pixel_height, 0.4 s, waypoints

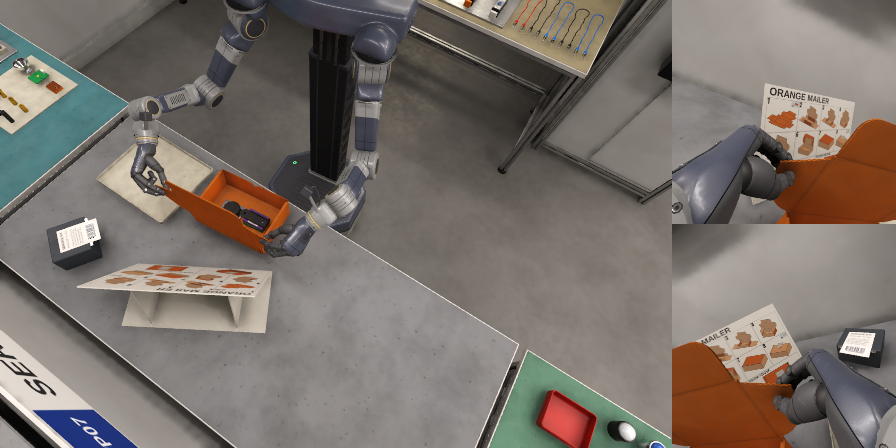R -446 984 565, 62 53 -58, -68 0 -73, 0, tips 15 39 124, 24 51 125, 6 53 125, -10 40 62, -21 39 56. L -138 984 413, -83 53 15, 17 -1 99, 0, tips 15 -39 124, 25 -51 125, 6 -53 125, -10 -40 63, -21 -39 57. Base. Camera 1183, 5 90 43, 100 -5 0

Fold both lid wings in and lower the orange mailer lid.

R171182201500533500501t502516494i498492497m499491495r500500496l500500498 L268229202500467500500t502484494i497510496m500507497r500500496l500499496 B500500500
